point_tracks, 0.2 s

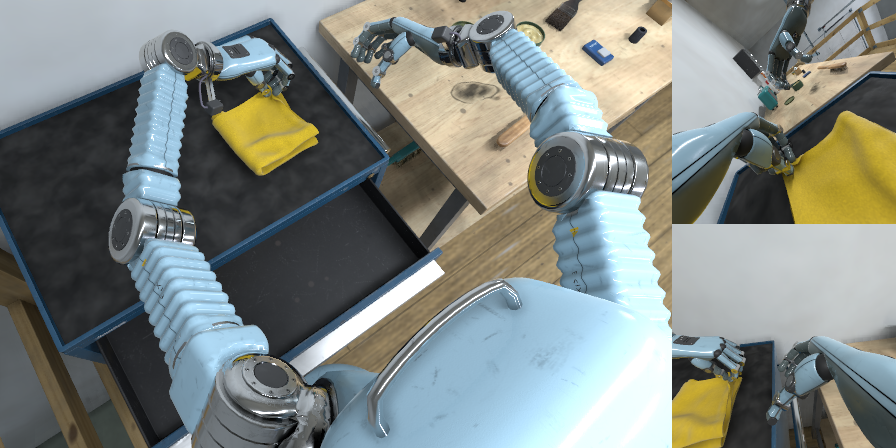R 63 -304 824, -65 59 48, -36 -79 49, 70, tips 16 46 128, 25 132 127, 7 132 128, -11 133 123, -28 136 106. L -135 -281 884, -2 35 94, -78 58 -23, 0, tips 16 -79 127, 25 -94 127, 7 -95 127, -11 -94 123, -28 -97 107. Camera 1709, 9 -40 -91
0: (413.5, 13.8, 0.766)
1: (377.3, 79.8, 0.802)
2: (358.8, 51.4, 0.846)
3: (0.016, 0.046, 0.128)
4: (0.025, 0.132, 0.127)
5: (0.007, 0.132, 0.128)
6: (-0.011, 0.133, 0.123)
7: (-0.028, 0.136, 0.106)
10: (262.1, 44.3, 0.772)
11: (266.1, 89.7, 0.882)
12: (274.0, 84.8, 0.887)
13: (0.016, -0.079, 0.127)
14: (0.025, -0.094, 0.127)
15: (0.007, -0.095, 0.127)
16: (-0.011, -0.094, 0.123)
17: (-0.028, -0.097, 0.107)

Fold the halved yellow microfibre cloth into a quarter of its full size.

0: (413.6, 13.7, 0.766)
1: (377.4, 79.9, 0.802)
2: (358.8, 51.4, 0.846)
3: (0.017, 0.045, 0.128)
10: (265.9, 41.1, 0.772)
11: (264.9, 89.6, 0.879)
12: (278.5, 81.6, 0.888)
13: (0.016, -0.072, 0.127)
14: (0.025, -0.108, 0.127)
15: (0.006, -0.108, 0.127)
16: (-0.011, -0.106, 0.123)
17: (-0.028, -0.110, 0.106)
